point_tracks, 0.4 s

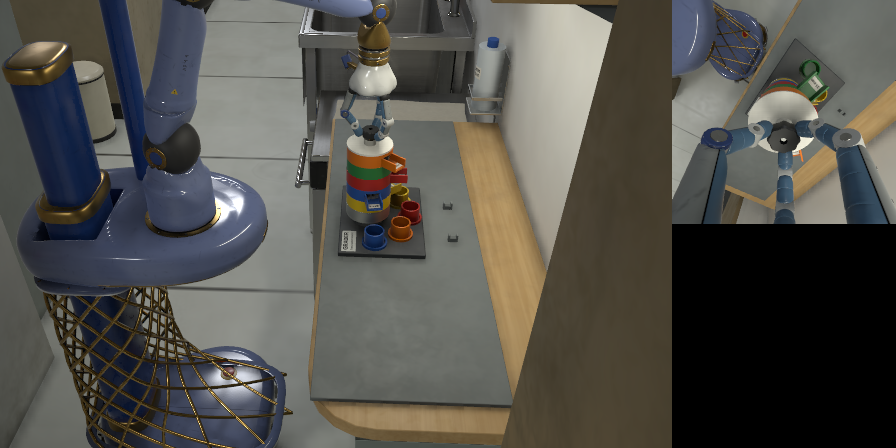R 71 -192 1321, 0 80 60, 100 -4 5, 30, tips 0 -23 146, 19 11 145, -19 13 146. Base. Camera 1742, 0 -80 -60
0: (372.2, 73.7, 1.249)
1: (357.7, 129.3, 1.320)
2: (382.0, 128.6, 1.322)
3: (0.000, -0.023, 0.146)
4: (0.019, 0.011, 0.145)
5: (-0.019, 0.013, 0.146)
base: (0.000, 0.000, 0.000)

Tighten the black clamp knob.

0: (371.6, 73.4, 1.248)
1: (363.7, 125.3, 1.331)
2: (375.3, 131.8, 1.310)
3: (0.000, -0.003, 0.136)
4: (-0.004, -0.003, 0.131)
5: (0.005, -0.005, 0.130)
